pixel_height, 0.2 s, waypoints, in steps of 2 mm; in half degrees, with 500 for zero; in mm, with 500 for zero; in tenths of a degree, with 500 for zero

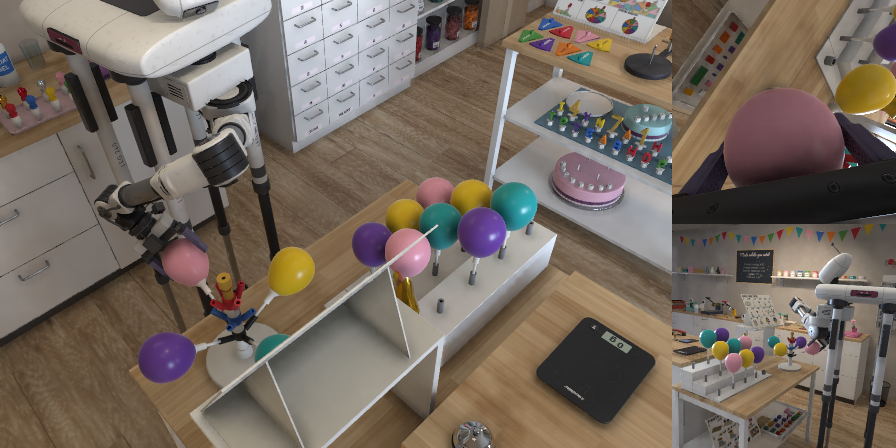R -418 1032 943, 66 72 -21, 75 -62 22, 106. Base. Camera 2004, -3 70 72, 100 5 0

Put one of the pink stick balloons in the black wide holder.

R189264483499500499494 B500500500
